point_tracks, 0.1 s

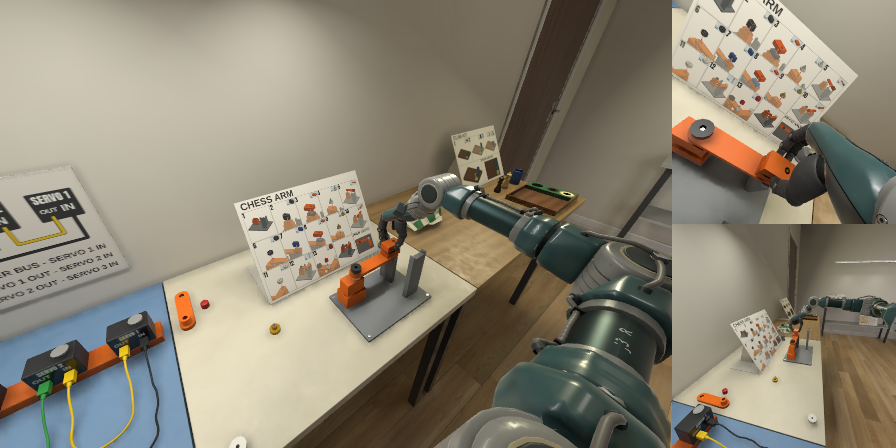R 158 53 730, 0 86 51, -56 -43 71, 25, tips 16 25 124, 24 65 125, 6 66 125, -10 43 56, -22 42 51. Base. Head -44 33. Camera 1369, 0 -84 -54
0: (395.2, 204.1, 0.668)
1: (395.8, 245.4, 0.714)
2: (384.5, 237.8, 0.746)
3: (0.016, 0.025, 0.124)
4: (0.024, 0.065, 0.125)
5: (0.006, 0.066, 0.125)
6: (-0.010, 0.043, 0.056)
7: (-0.022, 0.042, 0.051)
base: (0.000, 0.000, 0.000)
head: (-0.769, 0.570)

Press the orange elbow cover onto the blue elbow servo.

0: (395.2, 204.5, 0.669)
1: (393.9, 244.4, 0.720)
2: (386.3, 239.3, 0.741)
3: (0.019, 0.048, 0.117)
4: (0.022, 0.053, 0.122)
5: (0.005, 0.055, 0.120)
6: (-0.011, 0.043, 0.056)
head: (-0.768, 0.570)
